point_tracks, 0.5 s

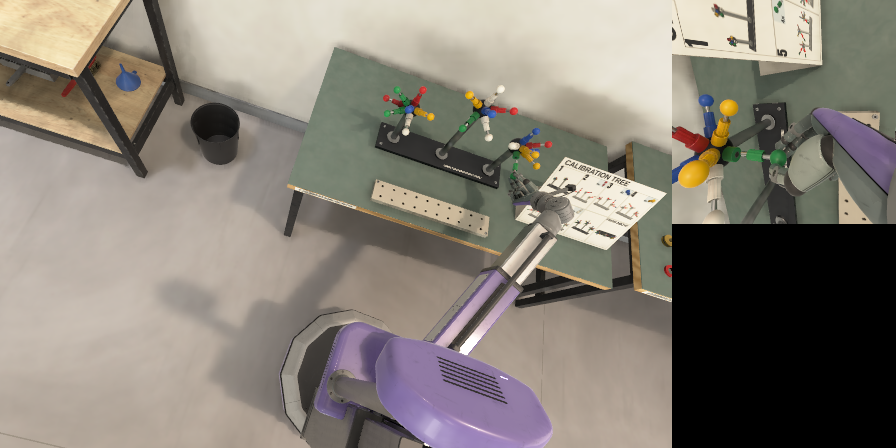R 639 -164 1328, -40 -80 44, 18 40 90, 18, tips 15 30 122, 23 64 122, 6 63 124, -8 29 65, -17 31 57. Base. Camera 1960, 20 -33 -92
0: (535.2, 203.3, 1.275)
1: (515.2, 174.2, 1.310)
2: (512.5, 179.7, 1.345)
3: (0.015, 0.030, 0.122)
4: (0.023, 0.064, 0.122)
5: (0.006, 0.063, 0.124)
6: (-0.008, 0.029, 0.065)
7: (-0.017, 0.031, 0.057)
base: (0.000, 0.000, 0.000)

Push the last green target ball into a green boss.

0: (535.3, 201.7, 1.275)
1: (514.8, 173.8, 1.318)
2: (513.1, 177.3, 1.339)
3: (0.016, 0.041, 0.118)
4: (0.022, 0.062, 0.121)
5: (0.006, 0.055, 0.121)
6: (-0.008, 0.030, 0.063)
7: (-0.016, 0.031, 0.057)
